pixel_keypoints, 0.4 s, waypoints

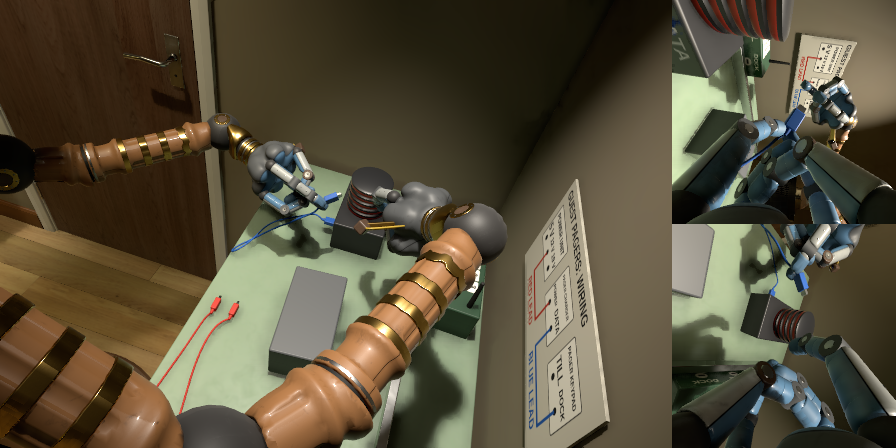R 106 -18 869, -27 -11 96, 66 -74 10, 0, tips 0 35 115, 22 0 179, 0 -7 140, -22 0 179. L -35 -45 940, 77 57 -28, 60 -80 2, 0, tips 0 -35 114, 11 0 178, 0 8 139, -10 1 178. Base. Camera 832, 13 -69 -72

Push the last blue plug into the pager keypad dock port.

R603492489575504493579492494t500498504i500500500m500494491r500500500 L456421458502473485496483491t500501505i488501493m500505491r512499493 B500500500
